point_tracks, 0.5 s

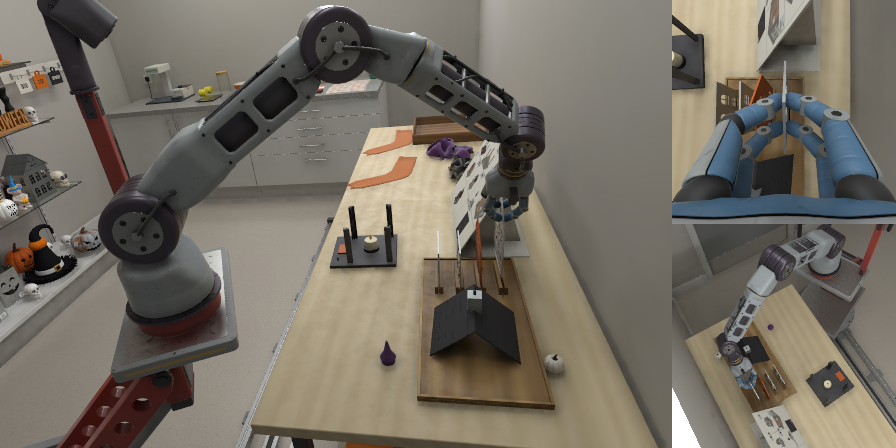R 378 -32 1014, 16 52 84, 98 -1 -18, 0, tips 18 -6 147, 18 8 147, -18 7 146, -18 -6 146. Base. Camera 702, -12 -88 -46
0: (509.3, 177.1, 0.913)
1: (496.0, 208.9, 1.015)
2: (505.2, 208.8, 1.012)
3: (0.018, -0.006, 0.147)
4: (0.018, 0.008, 0.147)
5: (-0.018, 0.007, 0.146)
6: (-0.018, -0.006, 0.146)
base: (0.000, 0.000, 0.000)

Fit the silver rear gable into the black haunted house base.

0: (497.8, 120.2, 0.877)
1: (485.2, 159.1, 0.979)
2: (494.8, 158.7, 0.976)
3: (0.018, 0.008, 0.140)
4: (0.018, -0.012, 0.136)
5: (-0.018, -0.012, 0.137)
6: (-0.018, 0.010, 0.138)
